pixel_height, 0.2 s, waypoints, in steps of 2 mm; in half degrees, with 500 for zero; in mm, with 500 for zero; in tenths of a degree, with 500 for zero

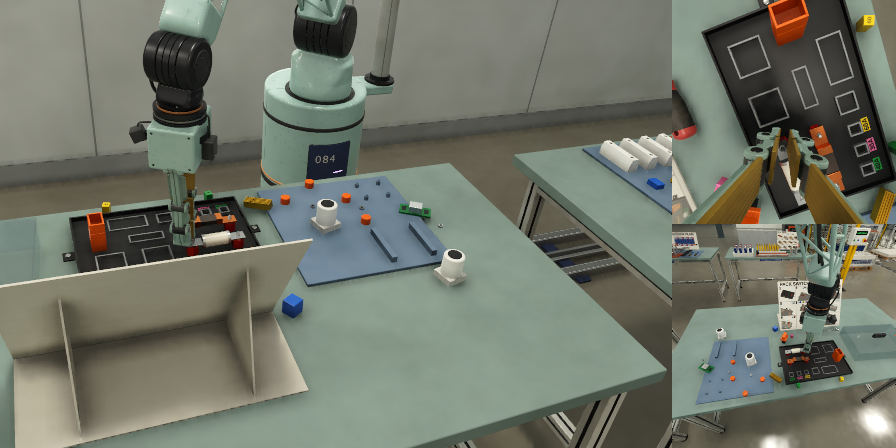R -215 761 1062, 0 100 0, 10 0 100, 13. Base. Camera 1617, 5 56 83, 100 -10 0

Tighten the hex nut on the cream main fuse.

R183232428500457500499
